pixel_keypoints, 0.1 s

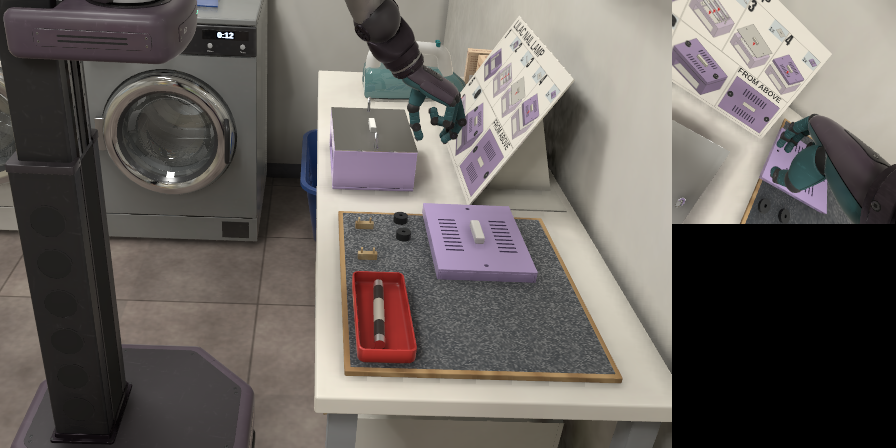R 172 -162 1346, -4 86 51, 100 2 3, 30, tips 15 24 125, 23 69 125, 6 69 125, -10 40 66, -22 39 59. Base. Camera 685, 5 -86 -50

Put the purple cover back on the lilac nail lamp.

R629316461605414462636415462t500500500i500500500m500500500r500500500l501499499 B500500500
